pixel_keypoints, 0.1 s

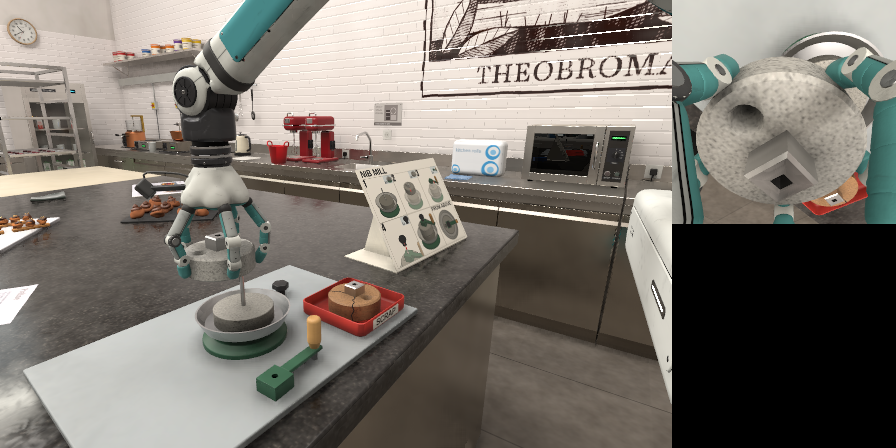R -184 54 622, 1 96 27, 65 -21 73, 101, tips 0 -62 146, 55 -18 146, 33 46 146, -34 46 146, -56 -18 146. Camera 411, -1 -96 -27

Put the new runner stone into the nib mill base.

R386434535364554545417528524t500531494i459513487m473467487r527466487l542511488
